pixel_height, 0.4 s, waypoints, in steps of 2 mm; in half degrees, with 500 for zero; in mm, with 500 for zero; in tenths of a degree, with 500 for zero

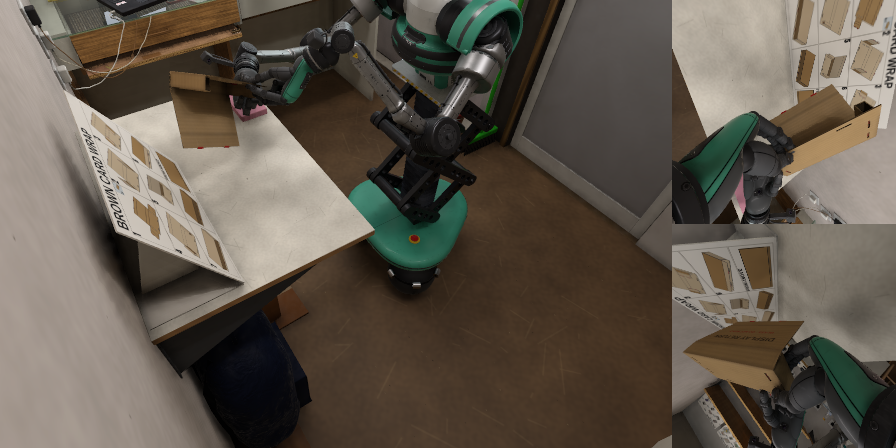R -218 584 905, 32 -57 -75, -10 77 -63, 28, tips 14 24 124, 24 66 126, 6 69 125, -10 43 56, -22 42 51. L -187 542 865, -96 9 25, 7 -83 55, 0, tips 16 -42 124, 26 -52 125, 7 -53 124, -9 -41 57, -21 -40 52. Base. Camera 1694, 0 77 64, 100 1 0

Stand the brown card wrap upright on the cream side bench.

R244090555500500500521t501490500i500514500m500510500r500498506l500498505 L253083576500500500500t503470484i494515493m498512494r499497498l500499499 B500500500
